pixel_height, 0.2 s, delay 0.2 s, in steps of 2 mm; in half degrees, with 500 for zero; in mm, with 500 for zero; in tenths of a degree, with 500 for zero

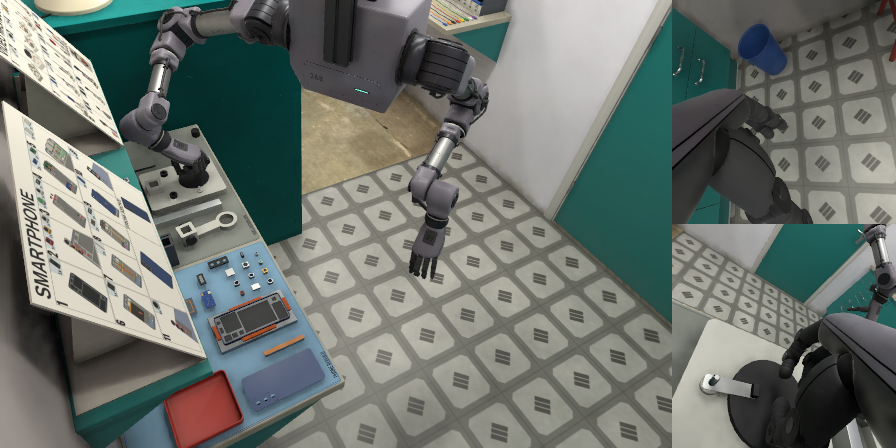R -379 965 1080, 5 100 -2, 98 -5 18, 9, tips 15 29 108, 22 63 109, 5 43 74, -11 40 66, -27 37 59. L 315 1091 896, 24 94 25, 48 -34 81, 96, tips 15 12 123, 26 -105 124, 5 -106 125, -16 -106 122, -40 -102 103. Base. Camera 1857, 4 73 68, 100 -5 0

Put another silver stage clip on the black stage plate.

R194180452509529516499t500501501i500501501m500501500r500500500l500501500 L422254383 B500500500
